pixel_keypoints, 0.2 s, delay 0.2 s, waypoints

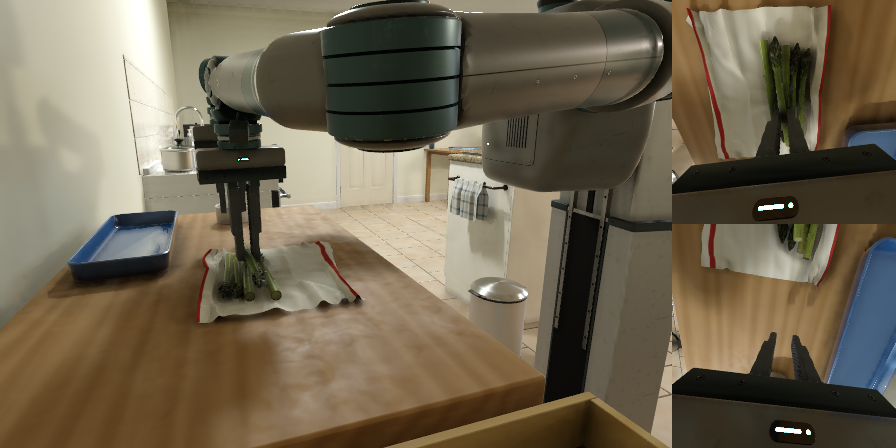R -218 -38 844, 2 97 25, -95 9 -28, 28. L -144 44 648, 1 96 28, -93 11 -36, 12. Base. Camera 235, -2 -97 -24

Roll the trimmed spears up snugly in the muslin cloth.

R392386501408471501385473501 L403425503400536499417534494
